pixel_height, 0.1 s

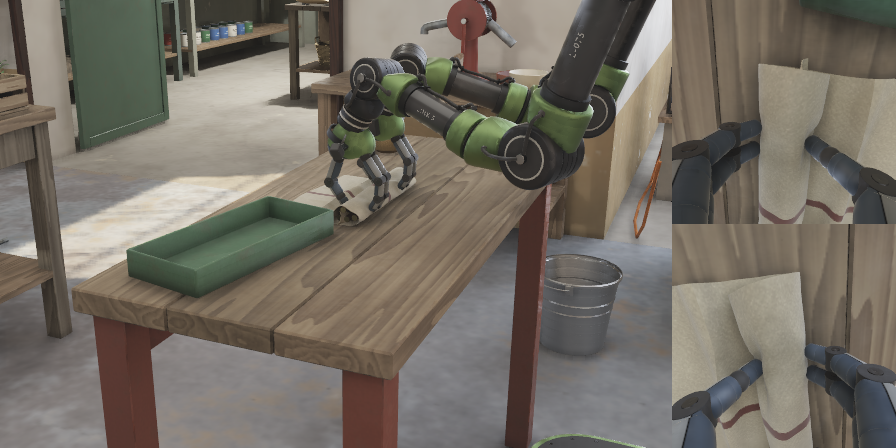R 106 485 1660, 15 99 -7, 89 -17 -43, 39, tips 0 -28 145, 12 28 147, -12 28 147. L 42 486 1525, 15 99 -8, -89 17 43, 41, tips 0 29 145, 12 -30 146, -12 -30 146. Base. Camera 511, 0 33 94, 100 1 0

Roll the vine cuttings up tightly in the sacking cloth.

R386179027497499494485t500502499i500498500m500498500 L355200027497500494485t500496500i500503500m500503500 B500500500
